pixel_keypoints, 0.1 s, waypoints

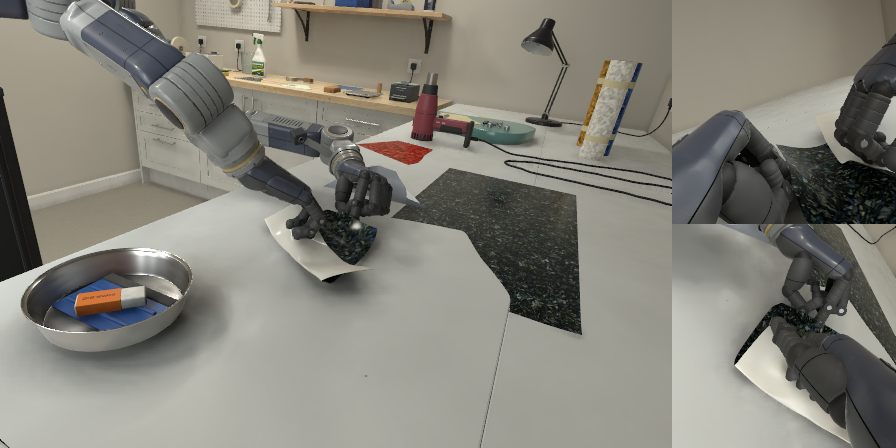R -87 23 598, -9 91 41, 86 -14 49, 0, tips 65 95 80, 23 70 100, 5 73 105, -13 67 100, -30 60 86. L 29 4 647, -13 93 -35, -58 22 79, 0, tips 21 -44 80, 18 -46 124, 6 -43 75, -10 -40 66, -22 -39 60. Camera 282, 9 -91 -41

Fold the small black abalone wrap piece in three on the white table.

R443424513435539512446536512t500501500i500499500m500500500r500500499l500501500 L524398490513498492520494491t501501500i500498500m500500500r500500500l500500500
